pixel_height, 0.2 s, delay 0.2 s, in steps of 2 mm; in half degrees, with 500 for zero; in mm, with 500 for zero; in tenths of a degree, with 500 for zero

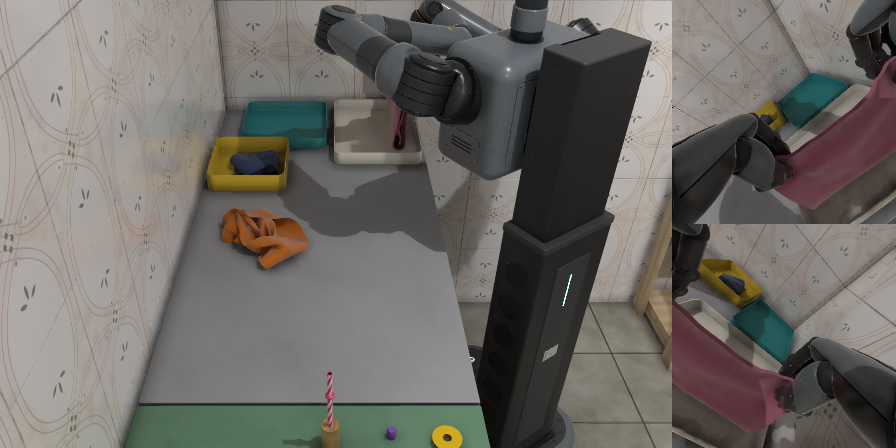R 168 735 1827, -5 99 11, -100 -5 5, 0, tips 17 41 122, 25 58 125, 6 57 125, -13 51 121. L 168 735 1631, -5 100 0, 100 5 -7, 1, tips 16 -40 123, 24 -57 125, 6 -57 126, -13 -49 121. Base. Camera 1734, 0 58 82, 100 0 0

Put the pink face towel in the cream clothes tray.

R395072489500500500499t503524489i499483493m500491495r500501500 L401101490500500500499t504474487i498518492m500511495r500500500 B500500500
